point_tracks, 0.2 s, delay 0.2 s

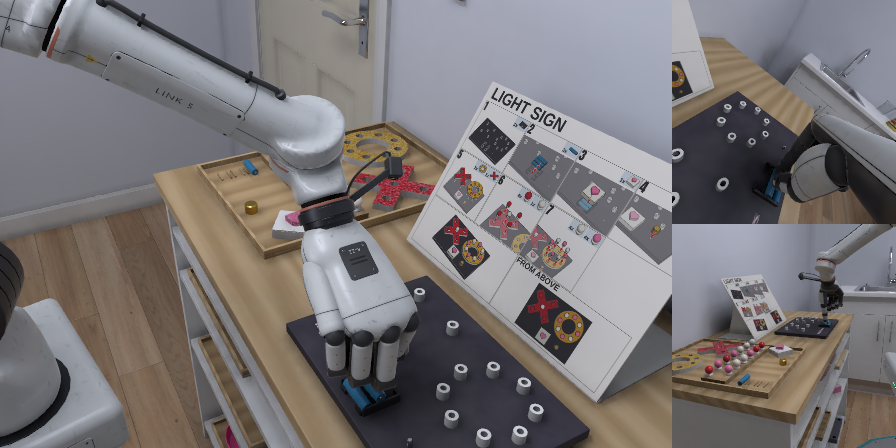R 46 180 780, 0 84 54, 47 48 -74, 0, tips 21 56 177, 24 73 178, 9 62 106, -14 57 94, -31 56 85. Base. Camera 639, 0 -84 -54
0: (377.1, 294.5, 0.715)
1: (369.0, 366.6, 0.787)
2: (377.5, 377.3, 0.773)
3: (0.021, 0.056, 0.177)
4: (0.024, 0.073, 0.178)
5: (0.009, 0.062, 0.106)
6: (-0.014, 0.057, 0.094)
7: (-0.031, 0.056, 0.085)
base: (0.000, 0.000, 0.000)

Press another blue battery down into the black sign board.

0: (376.7, 298.0, 0.718)
1: (368.7, 369.4, 0.791)
2: (377.1, 380.2, 0.776)
3: (0.022, 0.066, 0.174)
4: (0.025, 0.065, 0.176)
5: (0.009, 0.062, 0.098)
6: (-0.014, 0.057, 0.087)
7: (-0.029, 0.057, 0.080)
